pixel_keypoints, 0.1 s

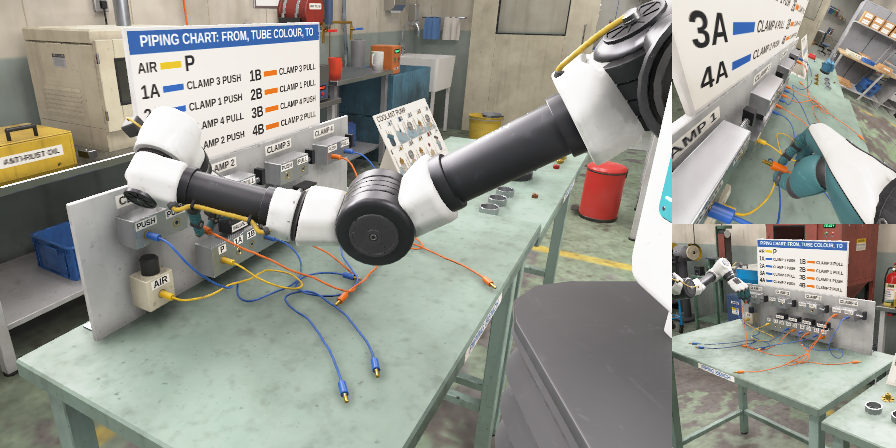R -227 5 897, -23 83 51, 56 -32 76, 0, tips 15 36 125, 16 59 125, 7 44 67, -10 41 59, -22 41 54. Base. Camera 528, 1 -92 -38

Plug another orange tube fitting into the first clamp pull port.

R370409504361503506367499502t502508497i501494498m500501498r500501499l501500499
